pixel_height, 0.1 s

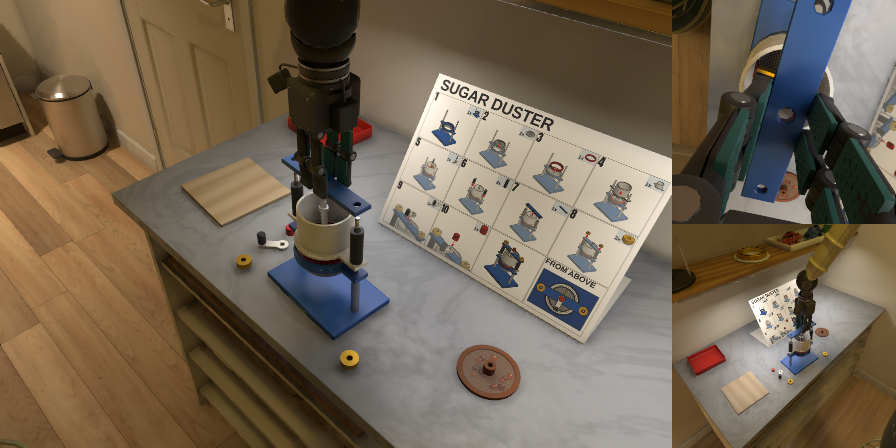R -15 437 617, 0 100 0, 77 0 64, 29. Base. Camera 680, 0 65 76, 100 0 0

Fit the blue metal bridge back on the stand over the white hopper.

R324174241500500500490 B500500500
